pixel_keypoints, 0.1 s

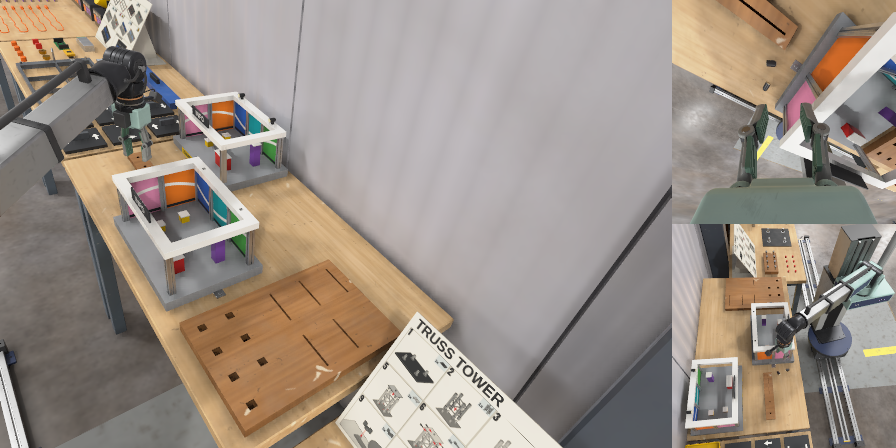R -514 -186 1155, -15 78 61, 95 29 -14, 42. Base. Camera 805, 15 -78 -61

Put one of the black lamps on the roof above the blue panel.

R298348547294403546312415541 B500500500
